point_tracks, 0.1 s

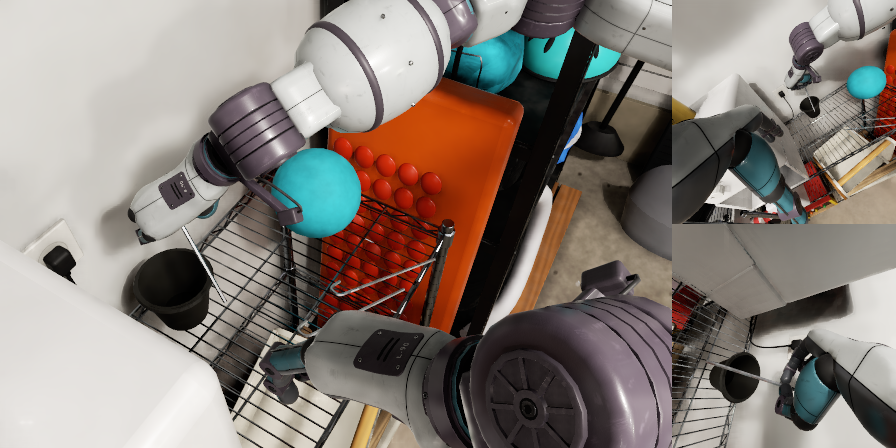R -227 -7 807, -22 12 97, -87 43 -25, 0, tips 24 46 133, 28 65 136, 9 56 79. L 27 161 479, 0 65 76, 86 39 -33, 119, tips 21 14 152, 30 -130 154, 6 -130 154. Camera 857, 0 -65 -76
0: (170.8, 206.2, 0.691)
1: (182.1, 215.3, 0.810)
2: (168.9, 221.3, 0.804)
3: (0.024, 0.046, 0.133)
4: (0.028, 0.065, 0.136)
5: (0.009, 0.056, 0.079)
10: (375.6, 344.5, 0.388)
11: (443.3, 456.8, 0.456)
12: (298.2, 374.9, 0.502)
13: (0.021, 0.014, 0.152)
14: (0.030, -0.130, 0.154)
15: (0.006, -0.130, 0.154)

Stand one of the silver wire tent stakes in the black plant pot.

0: (158.7, 194.1, 0.706)
1: (169.2, 194.5, 0.825)
2: (155.3, 199.2, 0.820)
3: (0.025, 0.054, 0.129)
4: (0.030, 0.057, 0.131)
10: (375.1, 344.6, 0.388)
11: (442.9, 456.8, 0.456)
12: (297.8, 374.9, 0.502)
